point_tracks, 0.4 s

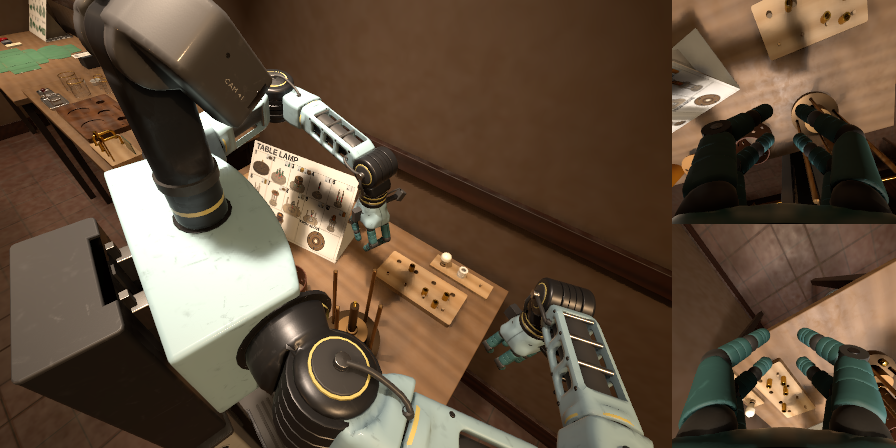R 365 280 666, -2 69 73, -94 22 -24, 28, tips 18 -22 131, 19 22 131, -19 22 131, -19 -22 131. L 82 37 775, 2 67 74, 48 64 -60, 22, tips 19 19 131, 19 -19 131, -19 -19 131, -19 19 131. Base. Camera 857, 2 -69 -72
0: (530.7, 328.0, 0.579)
1: (512.6, 348.7, 0.672)
2: (494.7, 355.9, 0.661)
3: (0.018, -0.022, 0.131)
4: (0.019, 0.022, 0.131)
5: (-0.019, 0.022, 0.131)
6: (-0.019, -0.022, 0.131)
10: (370.9, 203.3, 0.686)
11: (372.4, 243.4, 0.762)
12: (363.2, 232.2, 0.787)
13: (0.019, 0.019, 0.131)
14: (0.019, -0.019, 0.131)
15: (-0.019, -0.019, 0.131)
16: (-0.019, 0.019, 0.131)
base: (0.000, 0.000, 0.000)

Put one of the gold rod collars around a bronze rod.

0: (530.8, 328.0, 0.579)
1: (512.6, 348.7, 0.672)
2: (494.8, 355.8, 0.661)
6: (-0.019, -0.021, 0.130)
10: (371.8, 200.1, 0.710)
11: (371.2, 240.0, 0.784)
12: (362.4, 229.2, 0.810)
